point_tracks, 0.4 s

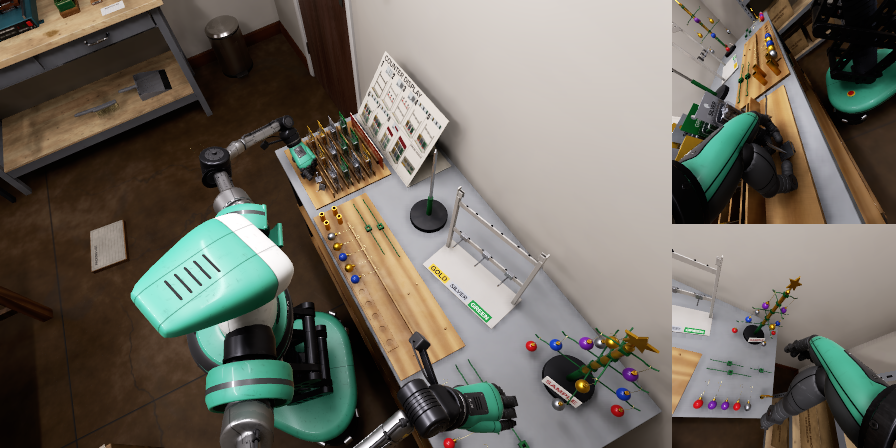R 254 335 779, 13 50 86, 98 -17 -5, 96, tips 15 -12 123, 21 106 124, 4 106 125, -13 107 122, -28 104 102. L -119 -192 1636, 15 50 85, -55 -67 49, 17, tips 17 -24 107, 17 -70 108, 6 -44 75, -10 -40 66, -21 -39 60. Base. Camera 1301, -13 -50 -86
0: (481.4, 392.6, 0.676)
1: (439.7, 406.8, 0.782)
2: (501.7, 397.4, 0.776)
3: (0.015, -0.012, 0.123)
4: (0.021, 0.106, 0.124)
5: (0.004, 0.106, 0.125)
6: (-0.013, 0.107, 0.122)
7: (-0.028, 0.104, 0.102)
10: (298.0, 154.6, 1.534)
11: (302.4, 171.2, 1.645)
12: (307.3, 177.1, 1.627)
13: (0.017, -0.024, 0.107)
14: (0.017, -0.070, 0.108)
15: (0.006, -0.044, 0.075)
16: (-0.010, -0.040, 0.066)
17: (-0.021, -0.039, 0.060)
base: (0.000, 0.000, 0.000)

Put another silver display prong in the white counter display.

0: (481.5, 392.7, 0.676)
1: (439.8, 406.8, 0.782)
2: (501.8, 397.5, 0.776)
10: (298.0, 154.6, 1.534)
11: (302.9, 171.9, 1.643)
12: (306.7, 176.4, 1.629)
13: (0.018, -0.028, 0.106)
14: (0.018, -0.062, 0.108)
15: (0.007, -0.044, 0.075)
16: (-0.010, -0.041, 0.067)
